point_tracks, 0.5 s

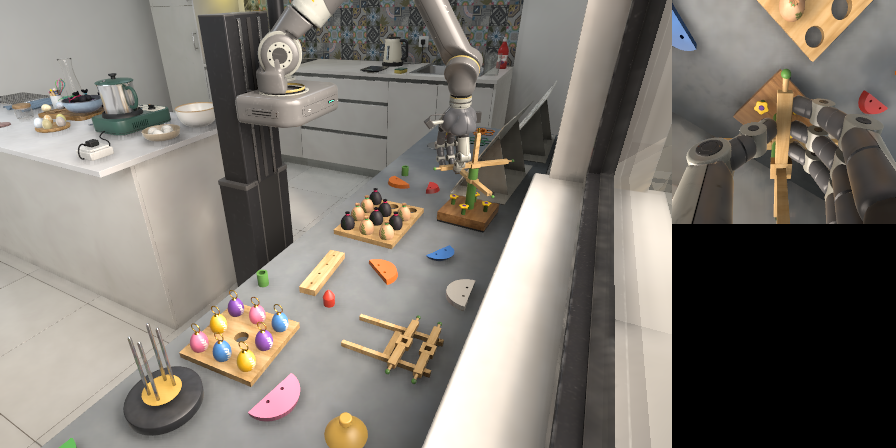R 356 -181 1272, 7 85 53, -18 -51 84, 10, tips 0 -19 176, 30 15 178, 0 15 178, -30 15 178. Base. Camera 1451, -3 -88 -48
0: (457.2, 123.8, 1.208)
1: (455.9, 164.7, 1.259)
2: (451.7, 160.7, 1.285)
3: (0.000, -0.019, 0.176)
4: (0.030, 0.015, 0.178)
5: (0.000, 0.015, 0.178)
6: (-0.030, 0.015, 0.178)
base: (0.000, 0.000, 0.000)

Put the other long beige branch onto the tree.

0: (456.9, 124.3, 1.209)
1: (454.9, 164.4, 1.264)
2: (452.2, 161.8, 1.281)
3: (0.000, -0.016, 0.175)
4: (0.030, 0.014, 0.177)
5: (0.000, 0.012, 0.177)
6: (-0.030, 0.013, 0.177)
